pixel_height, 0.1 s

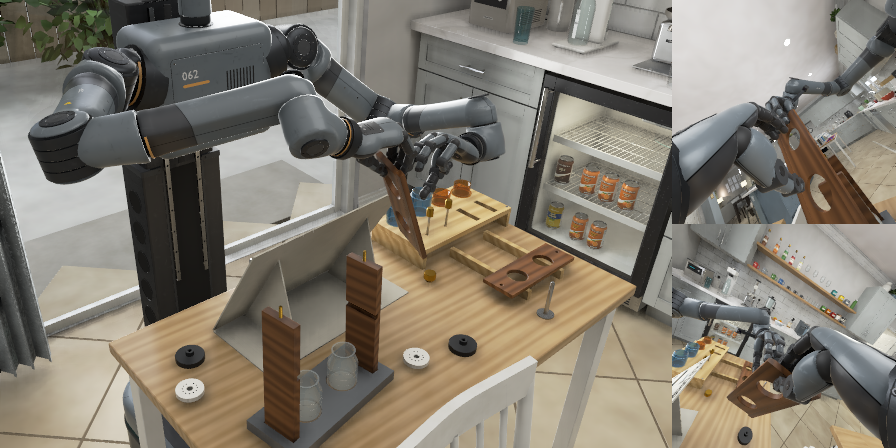R 107 498 1048, 32 87 38, 78 -47 41, 4, tips 17 35 123, 24 56 124, 6 55 125, -13 54 120. L 177 557 1122, -55 50 -67, 32 87 39, 71, tips 17 -3 124, 27 -90 125, 6 -90 125, -13 -40 67. Base. Camera 937, 2 51 86, 100 -3 0

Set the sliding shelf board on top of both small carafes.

R386164444505515507496t504529487i499483492m500490495r500497499 L420174386500496500501t500500500i500500500m500500500r500500500 B500500500
